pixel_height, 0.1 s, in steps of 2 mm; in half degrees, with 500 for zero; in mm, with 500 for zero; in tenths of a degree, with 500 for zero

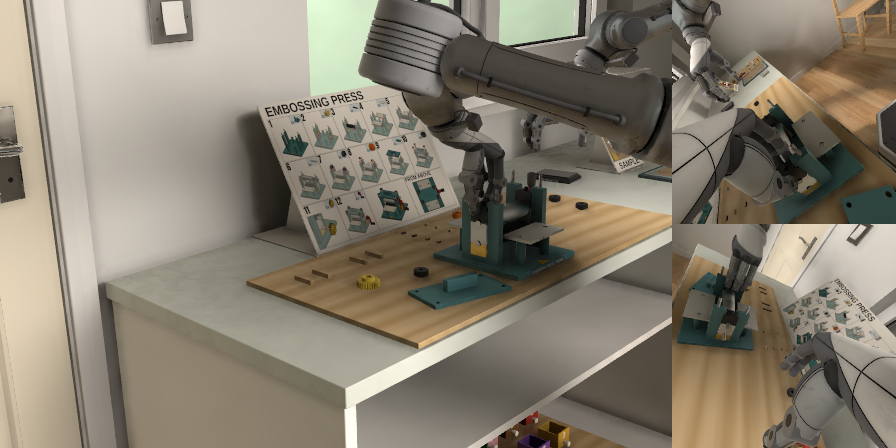R 422 353 1671, 1 100 -1, -99 1 -15, 81, tips 11 3 134, 25 101 136, 6 100 135, -11 43 71. L 230 399 1409, 0 100 0, -75 0 -66, 18, tips 16 -34 134, 25 -69 136, 7 -68 136, -12 -64 132. Base. Camera 1281, -1 29 96, 100 3 0

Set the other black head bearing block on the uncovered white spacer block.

R536154451501509500486t502509500i500495499m500489500r500500500 L479191452500500501503t500503499i500497500m500497500r500497500 B500500500
